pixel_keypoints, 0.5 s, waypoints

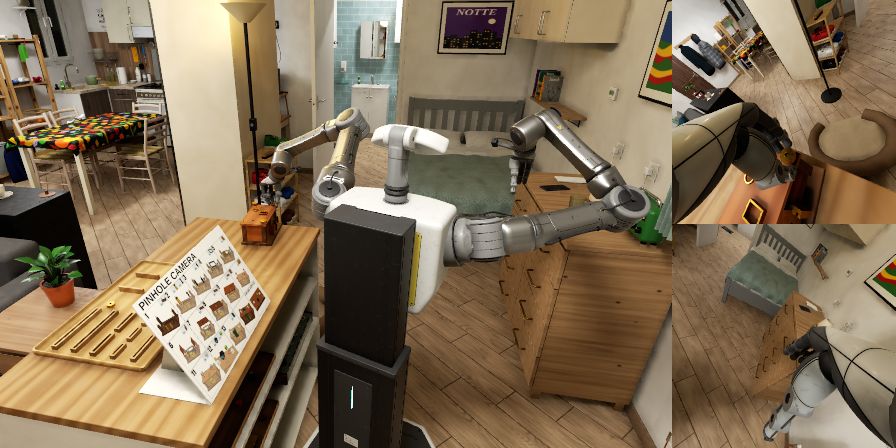R 608 -133 1428, 0 91 42, 49 -37 79, 104, tips 9 -10 133, 25 112 135, 7 113 135, -11 113 131. L -272 -93 1827, 1 90 43, 65 31 -69, 27, tips 15 -29 134, 25 -72 135, 7 -73 136, -11 -43 69. Base. Camera 808, 0 -91 -42

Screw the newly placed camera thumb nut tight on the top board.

R682389500672449500678433500 L436428501443467509432467494t500500500i500500500m500500500r500499502 B500500500
